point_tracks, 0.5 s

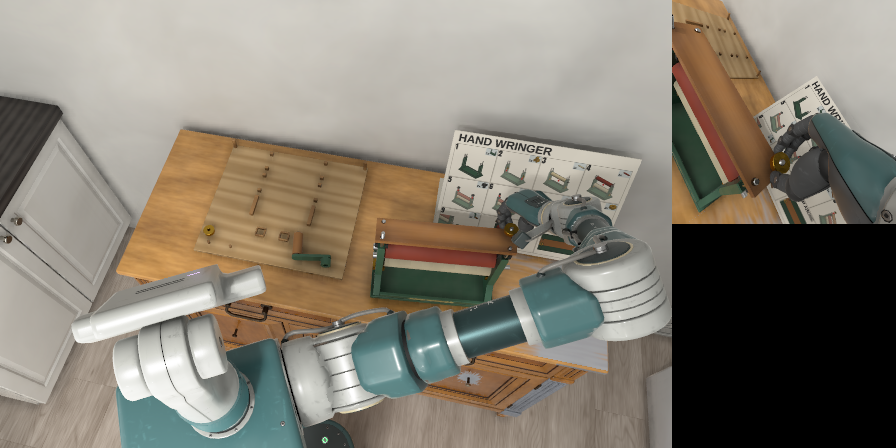R 372 10 1130, 2 48 88, -39 -80 45, 21, tips 14 27 124, 25 62 125, 7 63 125, -10 40 61, -21 40 55. Base. Camera 1256, -2 -48 -88
0: (526.8, 198.0, 1.025)
1: (515.4, 235.3, 1.121)
2: (505.0, 219.8, 1.139)
3: (0.014, 0.027, 0.124)
4: (0.025, 0.062, 0.125)
5: (0.007, 0.063, 0.125)
6: (-0.010, 0.040, 0.061)
7: (-0.021, 0.040, 0.055)
base: (0.000, 0.000, 0.000)

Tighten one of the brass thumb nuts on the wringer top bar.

0: (527.0, 197.7, 1.024)
1: (507.1, 231.6, 1.124)
2: (513.3, 223.2, 1.133)
3: (0.018, 0.056, 0.113)
4: (0.022, 0.049, 0.120)
5: (0.006, 0.048, 0.119)
6: (-0.010, 0.041, 0.057)
7: (-0.021, 0.041, 0.052)
